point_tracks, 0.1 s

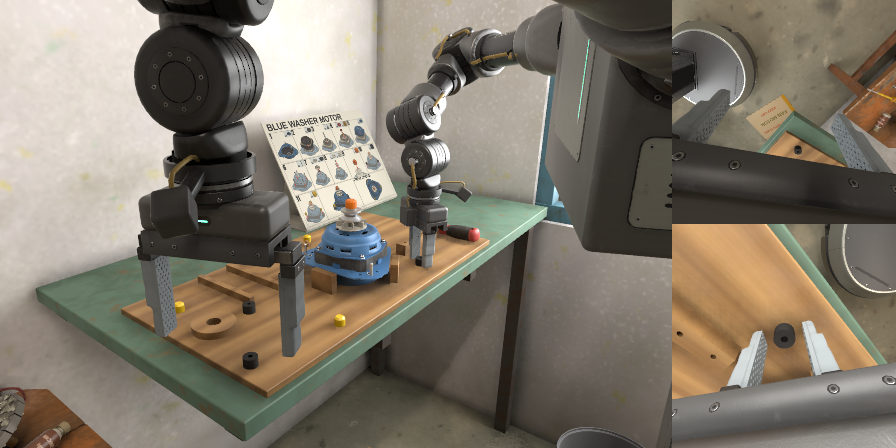R 176 69 1046, 1 95 32, 36 30 -88, 40. L -95 91 436, 1 95 32, -96 -8 27, 110. Base. Camera 430, -1 -95 -32
0: (422.4, 200.6, 1.007)
1: (412.7, 251.2, 1.072)
2: (427.3, 261.3, 1.019)
10: (212.7, 194.2, 0.397)
11: (160.0, 318.1, 0.453)
12: (295.5, 338.6, 0.418)
base: (0.000, 0.000, 0.000)

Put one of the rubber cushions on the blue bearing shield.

0: (422.6, 201.2, 1.007)
1: (412.7, 251.7, 1.071)
2: (427.3, 261.9, 1.019)
10: (212.4, 194.7, 0.397)
11: (159.7, 318.6, 0.453)
12: (295.3, 339.1, 0.418)
